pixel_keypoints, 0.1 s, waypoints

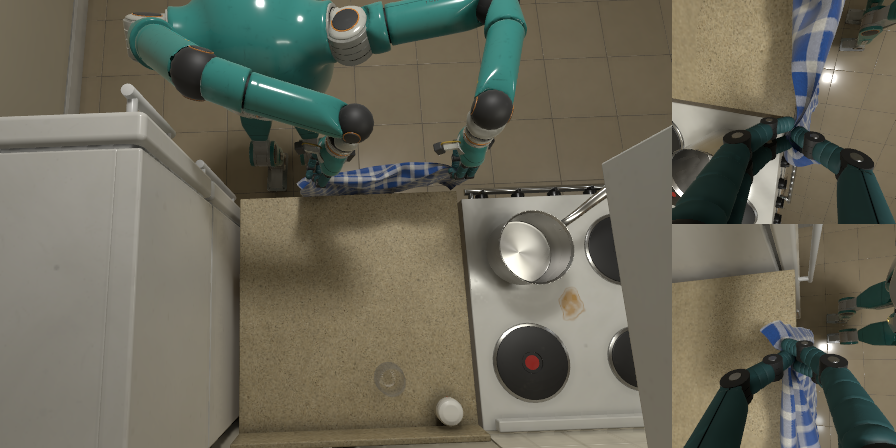R -49 -110 1003, -36 33 88, -7 -94 32, 0, tips 0 3 143, 12 5 149, -12 17 144. L 284 -125 1008, -1 36 93, -9 -93 36, 0, tips 0 16 143, 12 3 144, -12 3 144. Camera 1152, -1 -19 -98

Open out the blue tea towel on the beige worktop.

R498428530478476515478465518t500517488i500476486m500491497 L632426519616457516618468516t500479489i500515490m500516490
